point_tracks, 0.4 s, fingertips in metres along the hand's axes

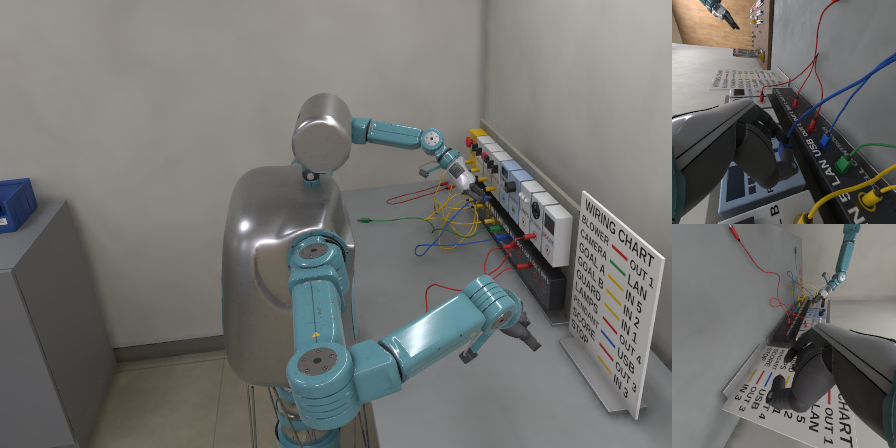R 353 202 1101, 73 58 36, -9 -43 90, 15, tips 17 26 106, 17 68 108, 6 43 74. L 420 -67 1733, 73 59 35, -10 -42 90, 5, tips 17 -32 107, 18 -60 108, 7 -45 63. Base. Camera 921, -9 -89 -44
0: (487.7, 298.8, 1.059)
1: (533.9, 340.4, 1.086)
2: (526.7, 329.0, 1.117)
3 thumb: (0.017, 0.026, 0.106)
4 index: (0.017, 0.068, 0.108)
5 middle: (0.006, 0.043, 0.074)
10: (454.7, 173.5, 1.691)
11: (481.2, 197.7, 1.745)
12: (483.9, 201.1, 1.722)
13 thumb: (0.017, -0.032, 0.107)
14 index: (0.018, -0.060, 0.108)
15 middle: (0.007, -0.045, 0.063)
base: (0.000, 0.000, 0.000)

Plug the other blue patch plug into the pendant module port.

0: (487.5, 298.5, 1.059)
1: (533.8, 340.1, 1.086)
2: (526.5, 328.6, 1.117)
5 middle: (0.006, 0.043, 0.073)
10: (459.9, 174.4, 1.694)
11: (486.4, 198.9, 1.745)
12: (488.7, 201.6, 1.727)
13 thumb: (0.018, -0.040, 0.103)
14 index: (0.020, -0.051, 0.104)
15 middle: (0.007, -0.045, 0.062)
